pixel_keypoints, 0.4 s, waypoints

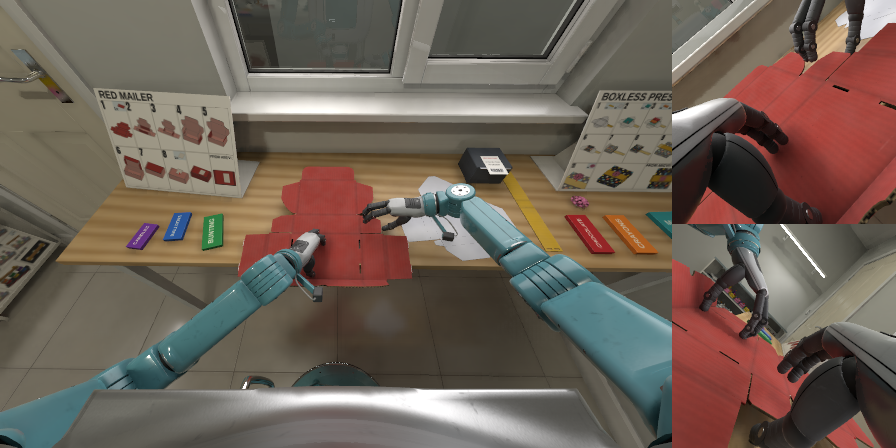R 118 -2 655, -58 42 70, -81 -35 -47, 60, tips 15 9 125, 21 84 125, 4 84 125. L -53 91 609, 15 43 89, -24 89 -39, 74, tips 15 -3 125, 21 -92 125, 4 -92 125. Base. Head 0 54. Camera 1308, 0 -58 -81

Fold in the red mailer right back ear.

R563470496542506500519490492t500500500i500500500m500500500 L468523509475577498484525509t500500499i500500501m500500500 B500499500
